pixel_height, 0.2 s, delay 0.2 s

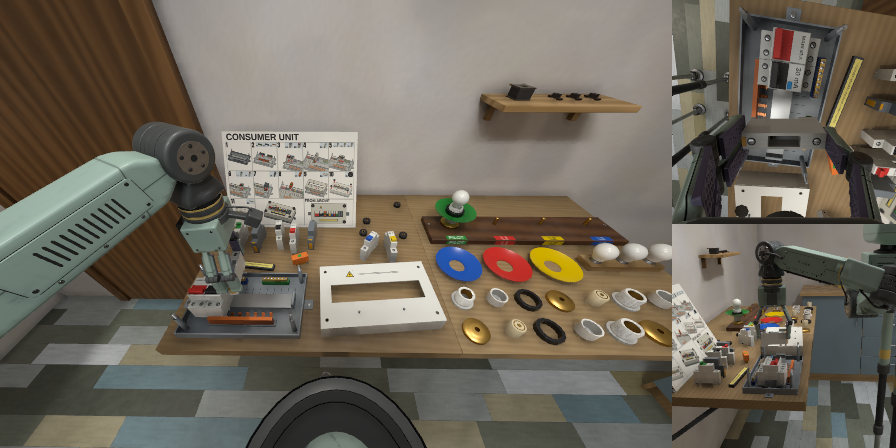R -210 373 282, 0 100 0, -12 0 99, 80. Base. Head 0 42. Camera 516, 0 67 74, 100 0 0

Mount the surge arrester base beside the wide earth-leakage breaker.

R224276117500515500490 B500500500
